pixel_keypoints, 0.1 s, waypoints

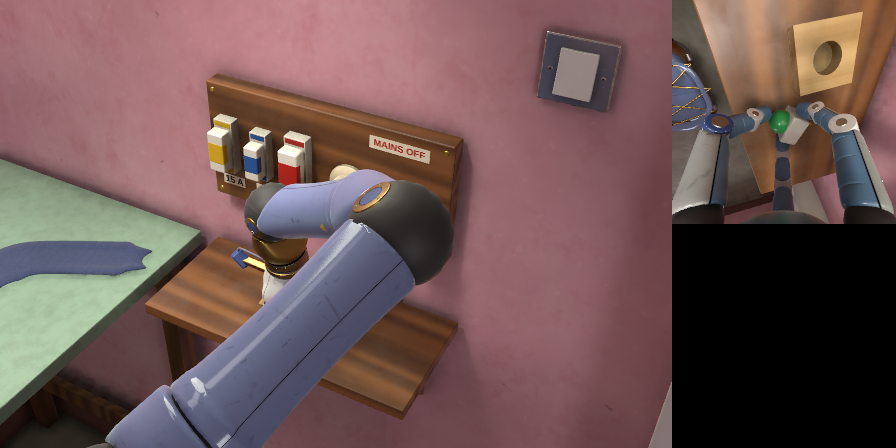R -46 153 1215, 13 67 73, 87 -43 23, 35, tips 0 -25 147, 24 10 149, -24 11 150. Camera 1672, 0 -80 -60

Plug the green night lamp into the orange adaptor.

R451572491452658493477640490t500502500i487497496m512496497
